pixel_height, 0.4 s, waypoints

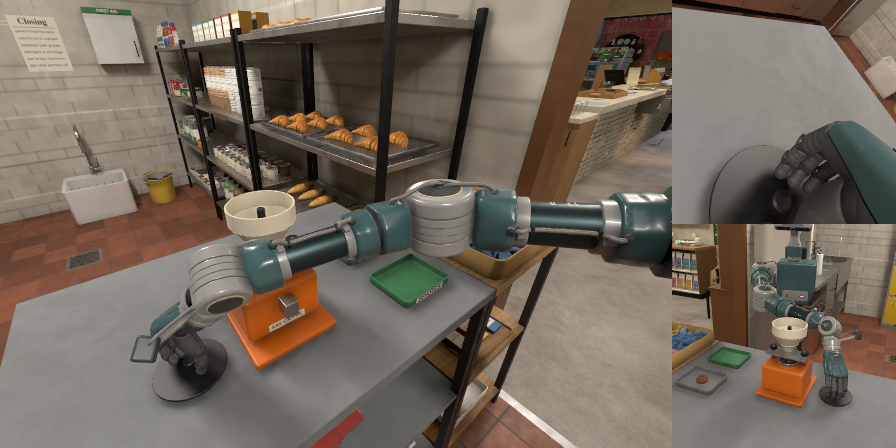R -252 441 333, 0 100 0, -92 0 39, 40, tips 15 20 124, 21 74 125, 4 74 125, -13 75 121, -28 77 109. Base. Camera 467, 0 48 88, 100 1 0

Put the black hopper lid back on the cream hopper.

R187360027500500500483t500511500i500490500m500489500r500489500l500489500 B500500500
